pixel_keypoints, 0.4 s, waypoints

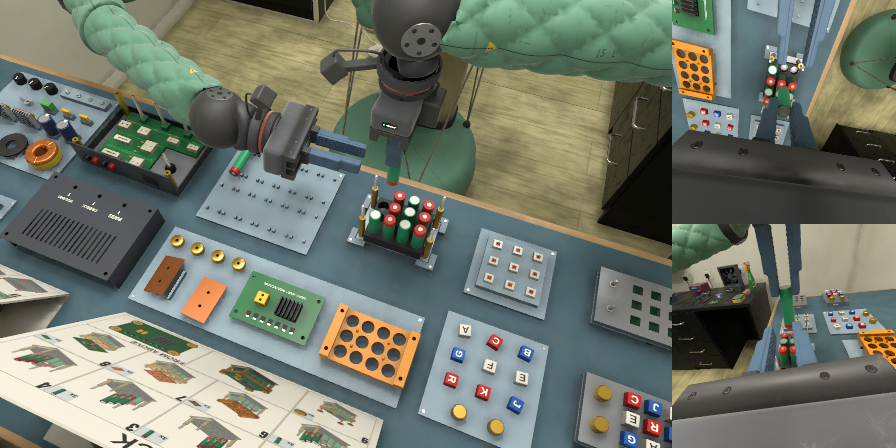R 28 -96 693, 96 28 -7, -27 77 -58, 23. L 81 -97 645, 2 52 86, 37 -80 47, 17. Base. Camera 698, -1 -52 -86

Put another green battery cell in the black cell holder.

R406350488487372527483399521 L563293512555386505551401517 B500500500
